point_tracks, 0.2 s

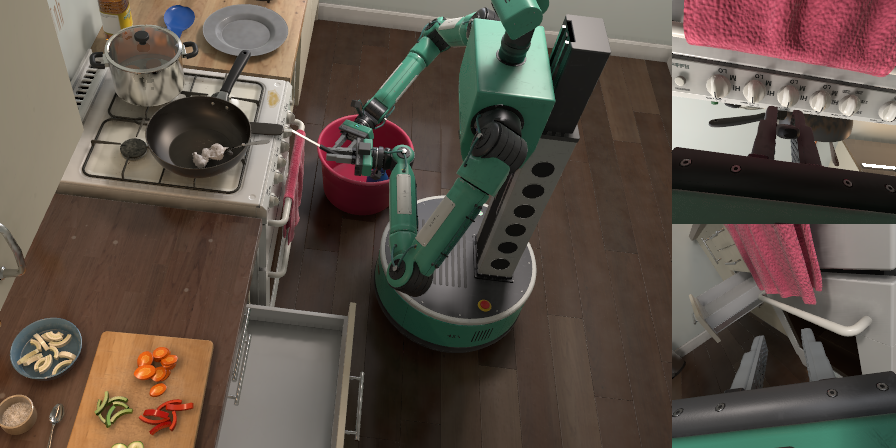R 14 -241 2321, -58 71 -40, -79 -37 49, 36. L -16 -203 2027, -100 -8 -2, -5 77 -63, 14. Camera 2291, 8 -62 -78
0: (359.3, 127.3, 2.369)
1: (345.8, 153.6, 2.308)
2: (332.4, 148.2, 2.335)
10: (370.6, 156.8, 2.030)
11: (329.3, 157.5, 2.016)
12: (330.0, 149.1, 2.038)

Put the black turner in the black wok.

10: (374.7, 146.5, 2.010)
11: (333.3, 145.2, 2.000)
12: (333.6, 140.3, 2.013)
